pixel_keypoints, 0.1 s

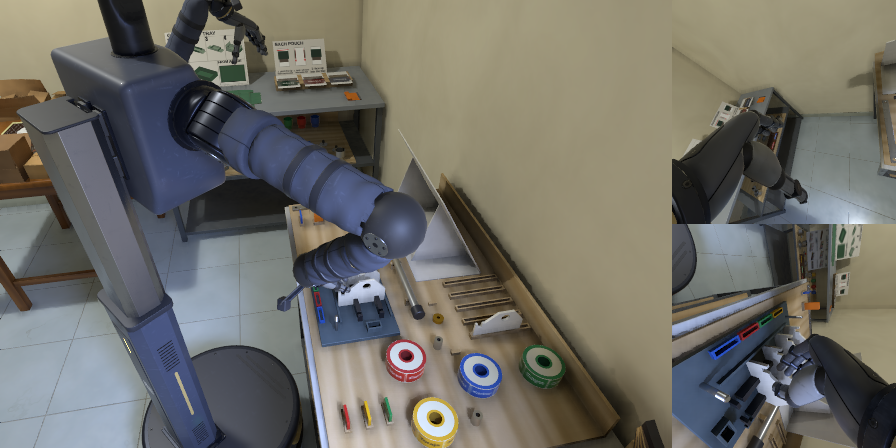R 18 152 1073, 62 50 61, -39 -47 79, 16, tips 15 31 124, 21 63 125, 4 62 125, -12 63 122, -27 65 109. L -265 -517 1319, 1 79 62, -67 46 -58, 96, tips 15 12 123, 21 -106 124, 4 -106 125, -13 -107 122, -28 -104 102. Base. Camera 891, -1 -79 -62

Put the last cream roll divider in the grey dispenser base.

R482552479517592477510577483t500500500i500500500m500500500r500500500l500500500 L408185500 B500500500
